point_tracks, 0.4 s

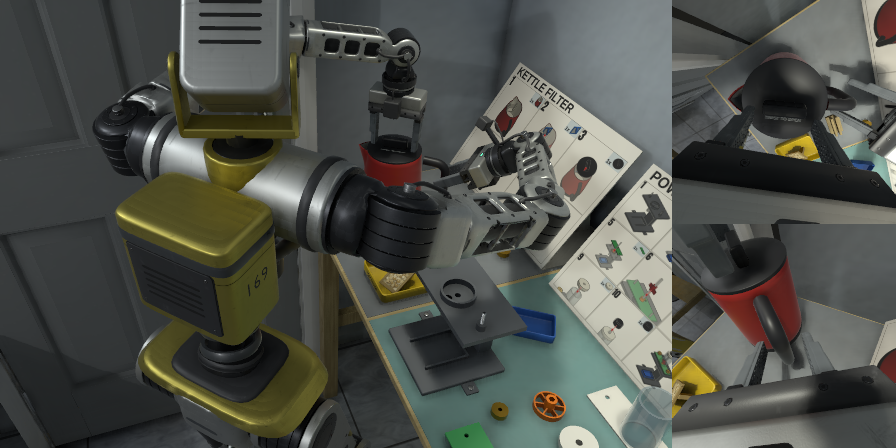R 243 -105 1288, -70 19 68, 50 -55 67, 50. L 126 -179 1248, 0 78 63, 92 25 -30, 80. Base. Camera 841, 0 -77 -63
0: (491.7, 161.6, 1.206)
1: (437.9, 183.6, 1.265)
2: (449.6, 168.3, 1.312)
10: (397.4, 89.0, 1.172)
11: (415.6, 145.0, 1.233)
12: (371.7, 135.5, 1.263)
base: (0.000, 0.000, 0.000)

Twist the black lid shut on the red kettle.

0: (518.0, 146.7, 1.157)
1: (460.8, 170.3, 1.216)
2: (472.1, 154.8, 1.263)
10: (386.9, 64.8, 1.120)
11: (406.5, 124.6, 1.181)
12: (361.0, 115.1, 1.211)
